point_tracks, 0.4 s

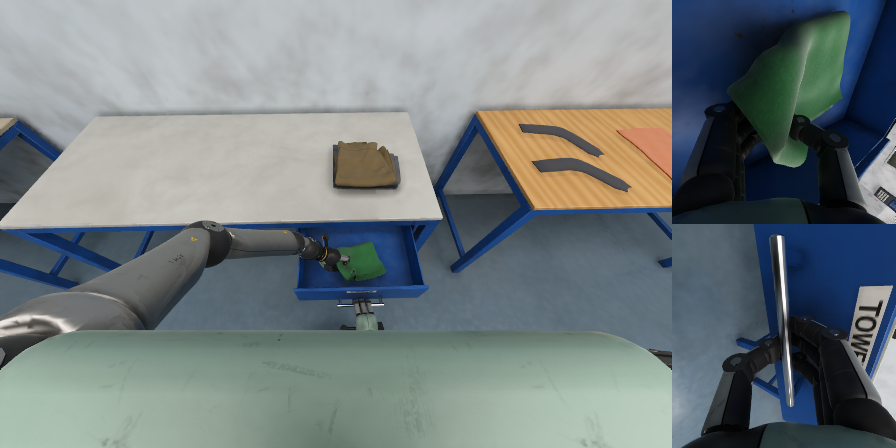R 94 313 882, -11 -42 90, -1 -91 -42, 0, tips 0 -2 142, 23 3 144, 0 9 147, -23 -2 142. L 34 168 954, 57 36 74, 82 -31 -49, 7, tips 0 3 140, 23 -20 148, 0 -22 148, -23 -21 148. Base. Head 0 58. Camera 1563, 0 -53 -85
0: (366.1, 328.2, 0.774)
1: (358.9, 304.4, 0.886)
2: (359.1, 300.6, 0.878)
3: (0.000, -0.002, 0.142)
4: (0.023, 0.003, 0.144)
5: (0.000, 0.009, 0.147)
6: (-0.023, -0.002, 0.142)
10: (325.9, 255.2, 0.866)
11: (345.6, 261.7, 0.947)
12: (340.3, 263.1, 0.960)
13: (0.000, 0.003, 0.140)
14: (0.023, -0.020, 0.148)
15: (0.000, -0.022, 0.148)
16: (-0.023, -0.021, 0.148)
base: (0.000, 0.000, 0.000)
head: (0.001, 1.012)

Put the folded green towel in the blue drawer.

0: (365.5, 328.4, 0.770)
1: (358.3, 304.5, 0.882)
2: (358.5, 300.6, 0.874)
3: (0.000, 0.020, 0.127)
4: (0.023, -0.005, 0.140)
5: (0.000, -0.009, 0.139)
6: (-0.023, -0.006, 0.140)
10: (324.5, 254.4, 0.867)
11: (343.2, 262.0, 0.950)
12: (339.2, 262.9, 0.960)
13: (0.000, -0.012, 0.130)
14: (0.023, -0.015, 0.147)
15: (0.000, -0.005, 0.143)
16: (-0.023, -0.014, 0.147)
